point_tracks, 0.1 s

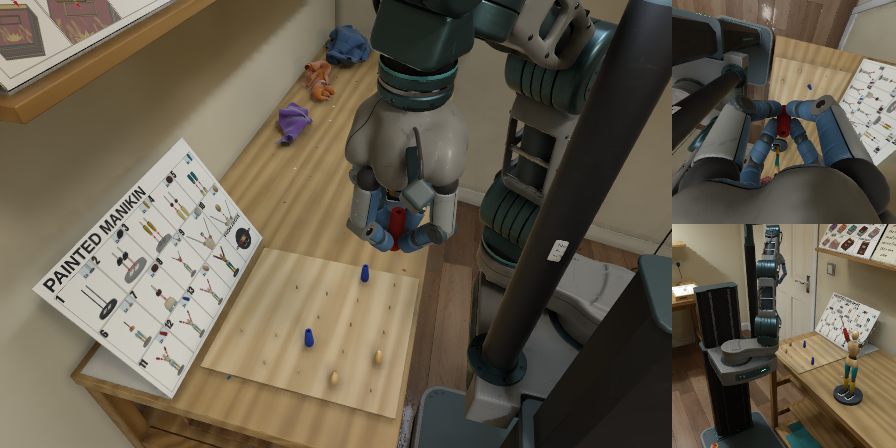R 64 5 463, 1 69 72, -66 -54 53, 16, tips 0 -17 157, 17 0 158, 0 18 157, -18 0 157. Base. Camera 758, 0 -73 -68
0: (407.6, 132.7, 0.376)
1: (407.8, 237.3, 0.453)
2: (382.8, 218.6, 0.472)
3: (0.000, -0.017, 0.157)
4: (0.017, 0.000, 0.158)
5: (0.000, 0.018, 0.157)
6: (-0.018, 0.000, 0.157)
base: (0.000, 0.000, 0.000)

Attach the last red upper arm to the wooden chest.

0: (407.9, 131.7, 0.377)
1: (402.7, 232.5, 0.458)
2: (388.0, 221.5, 0.469)
3: (0.000, -0.015, 0.156)
4: (0.011, 0.001, 0.155)
5: (0.000, 0.014, 0.155)
6: (-0.013, 0.001, 0.155)
base: (0.029, 0.000, 0.000)
